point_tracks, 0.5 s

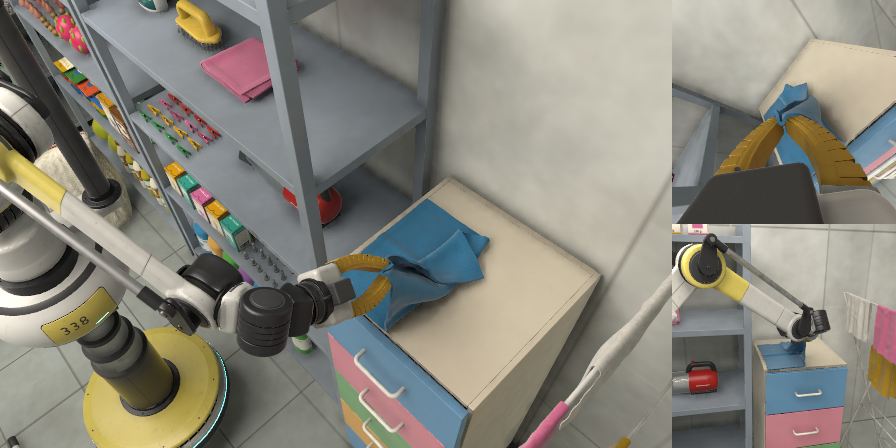R 83 80 917, 69 -20 69, 33 94 -6, 3. Camera 1927, -8 -63 -78
0: (334.7, 290.8, 0.834)
1: (381.7, 264.1, 0.917)
2: (386.2, 277.0, 0.916)

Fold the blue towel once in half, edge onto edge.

0: (337.4, 293.8, 0.830)
1: (384.5, 266.5, 0.914)
2: (389.0, 280.4, 0.913)
